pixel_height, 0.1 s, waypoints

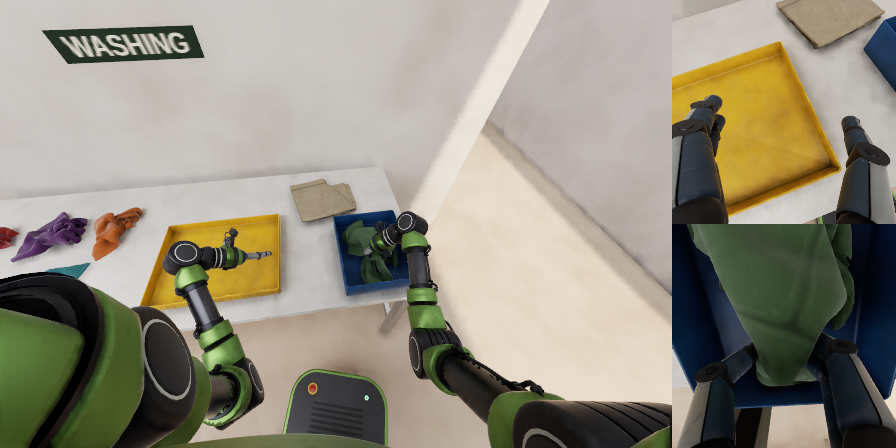R 159 785 454, -2 99 14, 99 0 15, 15, tips 0 -24 145, 12 10 147, -12 7 147. L -310 696 436, 10 71 70, 96 13 -26, 126, tips 0 75 145, 12 -74 147, -12 -74 147. Base. Head 8 52. Camera 889, 0 79 61, 100 0 0

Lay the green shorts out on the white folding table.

R377249156511500502493t500501500i500493500m500494500 L247247192 B500500500 E502500
